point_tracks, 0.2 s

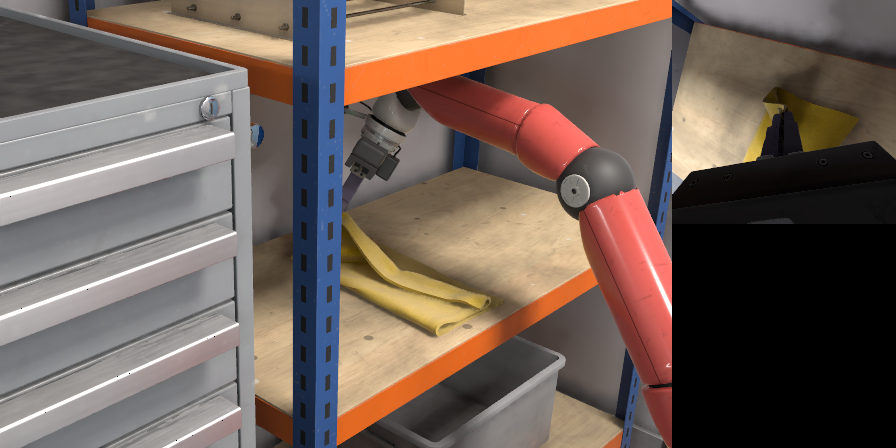R 5 -28 1514, -50 83 25, 16 -19 97, 4. Camera 1173, 2 -92 -38
0: (376.3, 141.2, 1.484)
1: (336.7, 206.9, 1.503)
2: (339.1, 204.3, 1.525)

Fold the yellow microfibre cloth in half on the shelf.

0: (378.0, 141.5, 1.487)
1: (337.9, 206.3, 1.508)
2: (340.1, 204.2, 1.528)
